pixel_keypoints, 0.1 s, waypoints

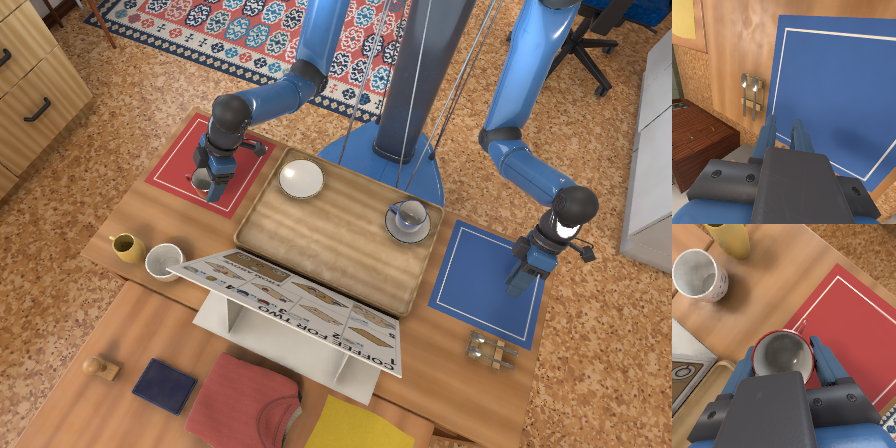R -302 -95 952, -44 54 72, -44 -83 35, 71. L 390 136 892, -26 77 58, 31 -50 80, 24. Base. Camera 926, 7 -42 -91

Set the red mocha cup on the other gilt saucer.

R418378516410450517397410513 L706530499
